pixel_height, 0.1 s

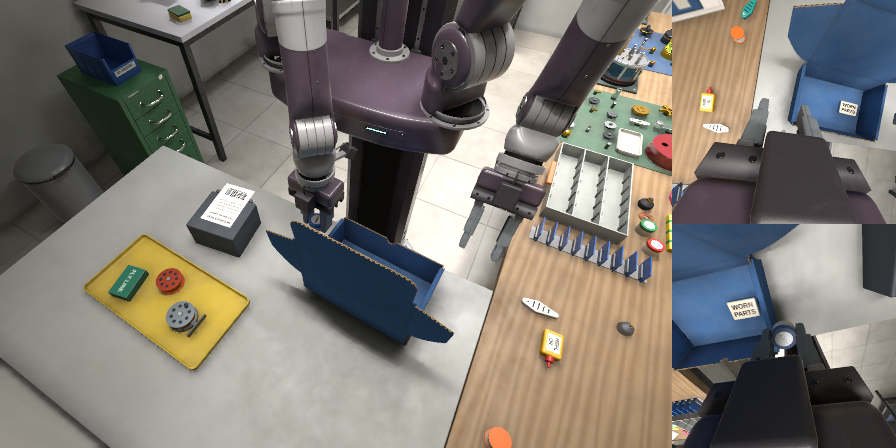R -38 586 446, -1 100 1, -84 -1 54, 33. L 242 500 327, -28 82 -50, -87 0 48, 42. Base. Camera 710, 0 80 60, 100 0 0

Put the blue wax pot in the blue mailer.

R340229126500500499468 L480245210500500500500 B500500500
